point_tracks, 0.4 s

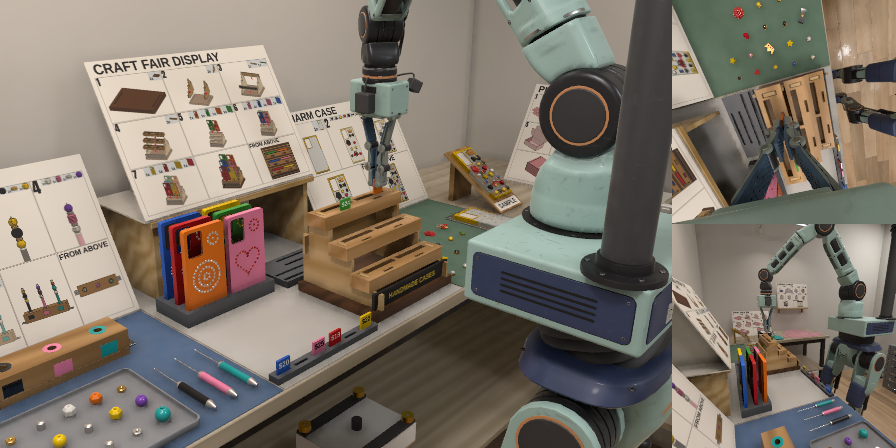R 80 -91 1329, 0 94 34, 74 23 -64, 3. Base. Camera 575, 0 -94 -34
0: (377.8, 113.0, 1.288)
1: (372.0, 174.1, 1.337)
2: (381.3, 176.4, 1.322)
base: (0.000, 0.000, 0.000)

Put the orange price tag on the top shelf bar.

0: (377.2, 119.1, 1.291)
1: (372.3, 180.0, 1.339)
2: (380.4, 182.0, 1.326)
